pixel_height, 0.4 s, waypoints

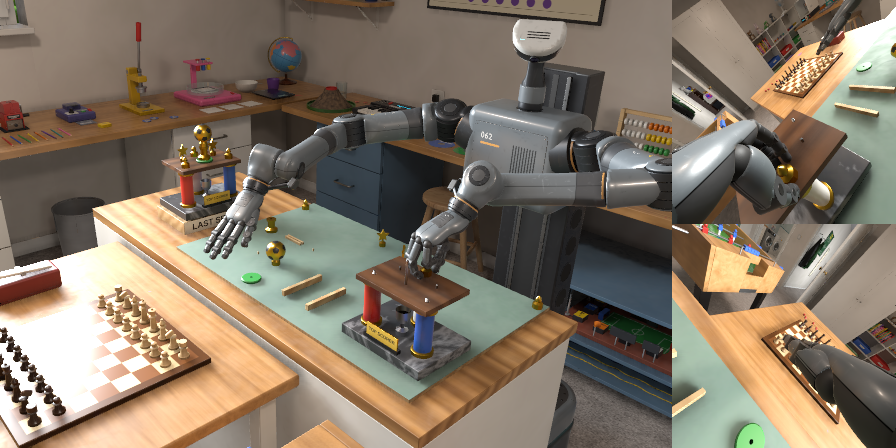R -205 678 1378, 0 100 0, -54 0 -84, 29, tips 59 103 74, 33 143 96, 6 153 101, -22 144 97. L 208 625 1185, -3 100 -1, 90 3 43, 30, tips 17 -24 124, 26 -70 125, 6 -70 125, -13 -40 67. Base. Camera 799, 1 40 91, 100 -2 0

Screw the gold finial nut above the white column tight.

R245246121500500500499t500500500i500500500r500500500 L425268174499408500492t500495500i499506500m500506500r500500500 B500500500
